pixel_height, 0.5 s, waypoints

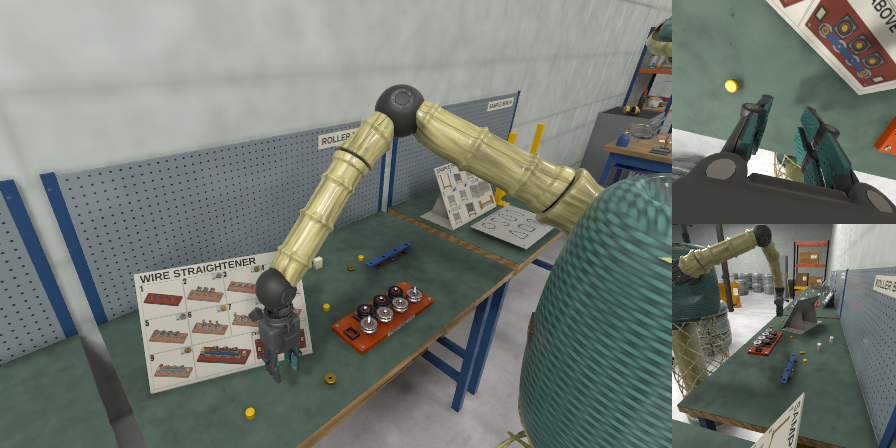R -116 709 615, 1 100 0, 75 -1 67, 40. Base. Camera 808, 1 46 89, 100 -2 0

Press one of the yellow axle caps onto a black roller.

R248393073500500501500 B500500500
